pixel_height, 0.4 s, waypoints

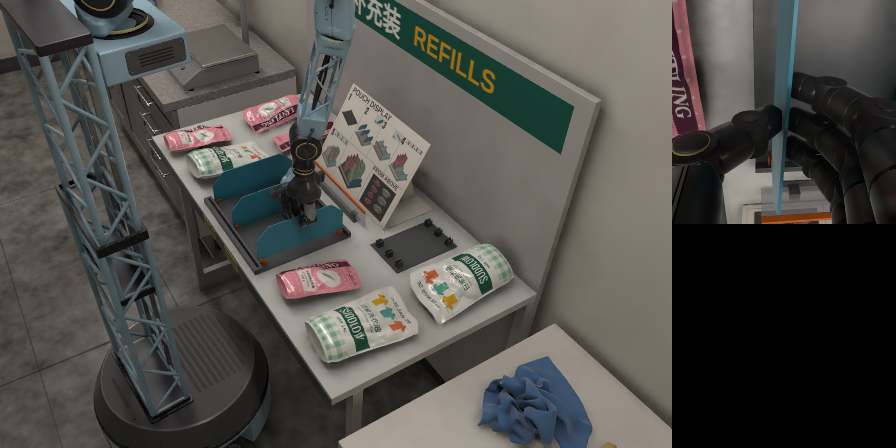R -96 1178 1379, -8 99 8, -52 -11 85, 0, tips 0 -12 175, 30 9 178, 0 9 177, -30 8 178. Camera 1301, 0 66 75, 100 0 0

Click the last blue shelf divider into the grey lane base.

R302217119499500501501t500520490i500490495m500490495r500489494
